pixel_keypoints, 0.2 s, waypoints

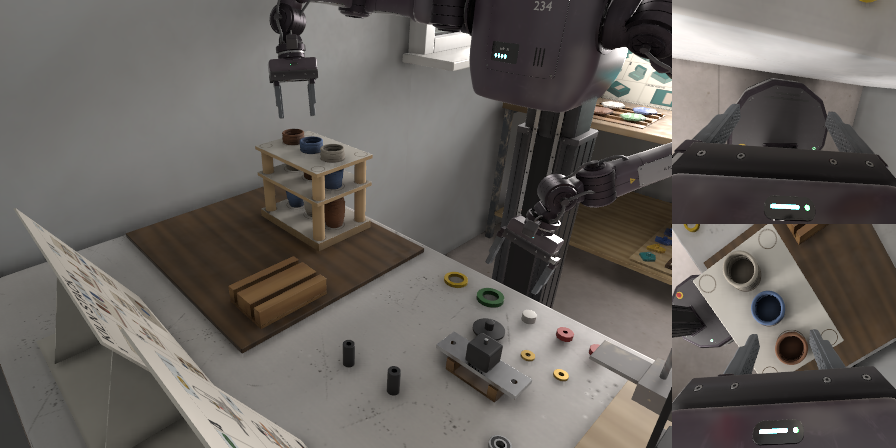R -93 -267 1160, 9 98 16, -97 12 -19, 64. L 404 112 1107, -27 84 47, -68 -51 52, 110. Base. Camera 1322, -1 -87 -49

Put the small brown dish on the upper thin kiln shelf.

R461249475484327476449331475 L699506500 B500500500
